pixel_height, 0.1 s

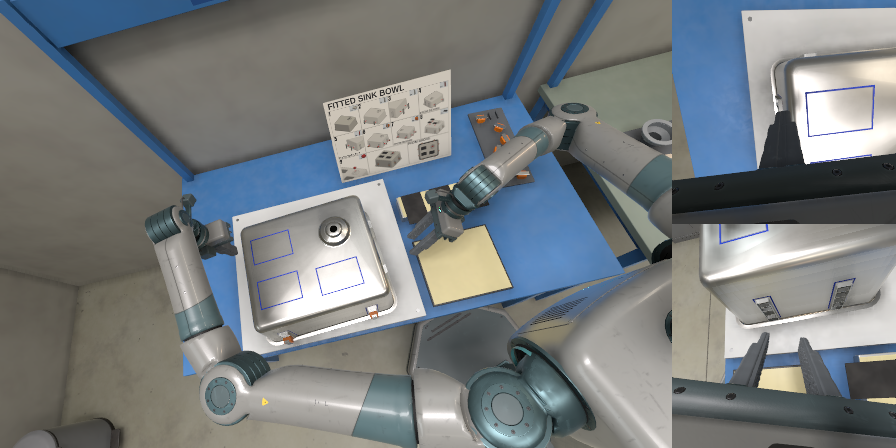R 107 873 303, -50 84 -22, -1 25 97, 44. L -403 804 281, 5 99 12, 95 -9 30, 0. Base. Camera 1018, -12 91 39, 99 13 0

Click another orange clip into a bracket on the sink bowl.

R429225133528480486500 L253253224489483503500 B500500500
